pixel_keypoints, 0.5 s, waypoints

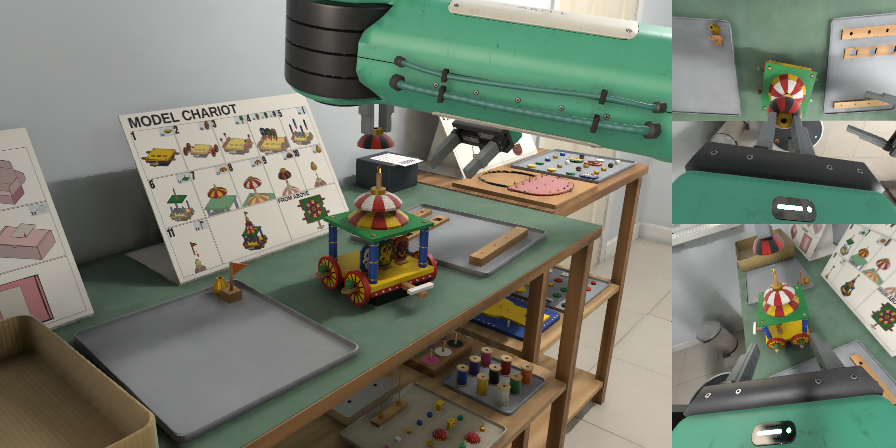R 199 -101 1047, -68 67 -28, -58 -27 77, 75. L 61 -149 922, 1 94 33, 81 -20 55, 23. Base. Camera 436, 0 -94 -33

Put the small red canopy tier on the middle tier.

R657346500635419500595403500 L546247512549367506538369519 B501501500
